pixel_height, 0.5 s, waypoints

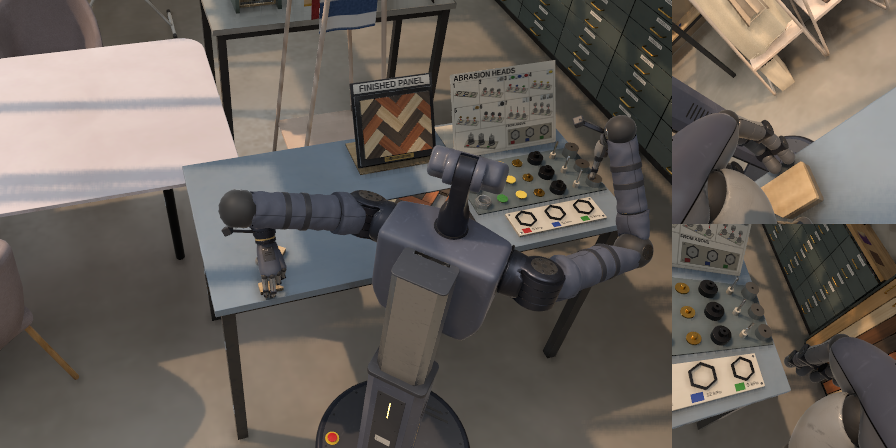R 788 1170 1399, 0 100 0, 47 0 88, 96, tips 15 -12 123, 21 106 124, 4 106 125, -13 107 122, -28 104 102. L -132 1511 1203, 0 100 0, -30 0 95, 47, tips 15 -16 124, 24 -78 125, 7 -78 125, -10 -40 66, -22 -39 59. Base. Camera 1530, 3 72 69, 100 -5 0

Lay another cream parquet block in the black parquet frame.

R596163361t500500500 L265284020500501500484t500493500i500510500m500510500r500500500l500500499 B500500500
